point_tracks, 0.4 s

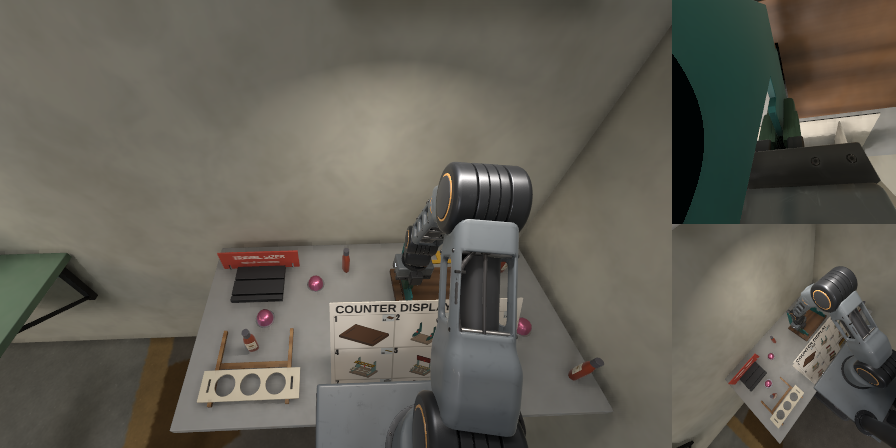R 210 169 859, 0 68 73, 100 -3 3, 5. Base. Camera 1620, 0 -68 -73
0: (414.9, 256.0, 0.772)
1: (402.4, 280.6, 0.859)
2: (410.7, 280.4, 0.860)
base: (0.000, 0.000, 0.000)

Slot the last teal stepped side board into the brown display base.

0: (414.2, 258.1, 0.778)
1: (402.7, 282.3, 0.865)
2: (409.4, 282.1, 0.866)
